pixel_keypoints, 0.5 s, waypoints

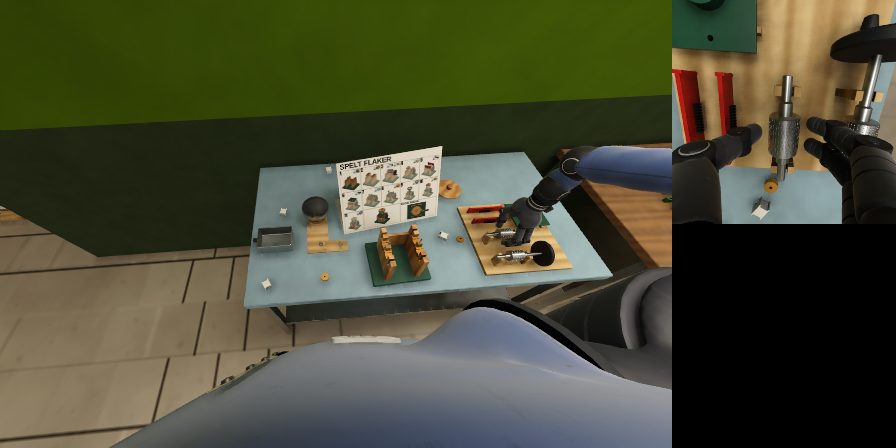R 657 33 966, 1 54 84, 8 84 -54, 55, tips 0 -40 176, 15 38 178, -15 38 178. Base. Camera 894, -1 -54 -84

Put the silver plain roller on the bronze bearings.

R686485500663502495670521505t500509500i500491500m500491500
